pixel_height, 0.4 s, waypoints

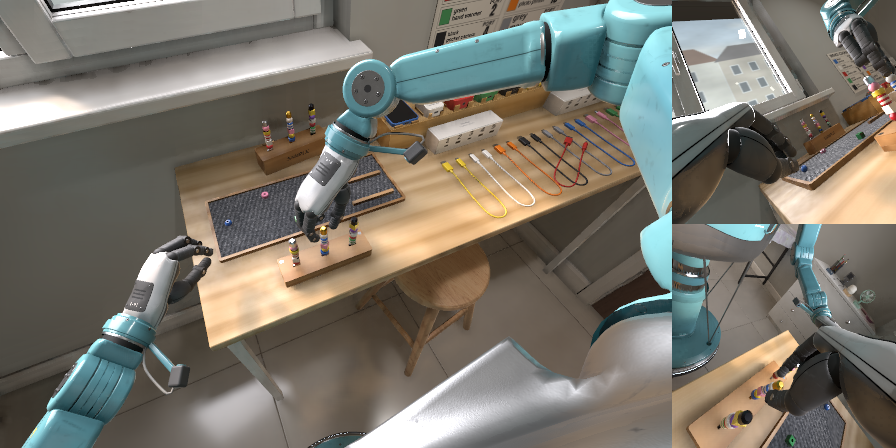R -19 427 309, 1 100 0, -75 0 -66, 12, tips 15 28 124, 15 66 126, 6 43 73. L -224 472 282, 32 59 74, 0 79 -62, 2, tips 15 -38 124, 21 -55 125, 4 -56 125. Base. Camera 527, 0 80 60, 100 0 0

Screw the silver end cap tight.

R323225111500493500499t500500500i500500500m500500501 L203257055500500500499t500500500i500500500m500500500 B500500500
